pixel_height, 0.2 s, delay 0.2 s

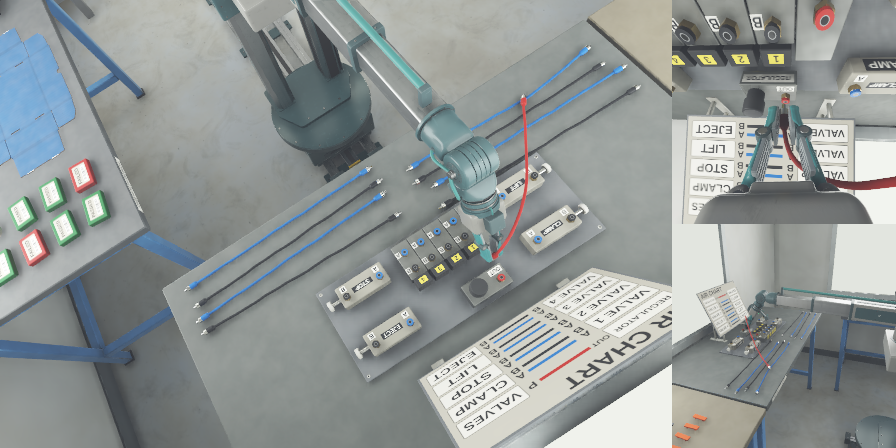R 139 953 248, 20 86 -47, 86 7 50, 12. Base. Camera 1066, -18 93 32, 98 19 0

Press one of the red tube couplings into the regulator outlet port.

R500267096498508490488 B500500500
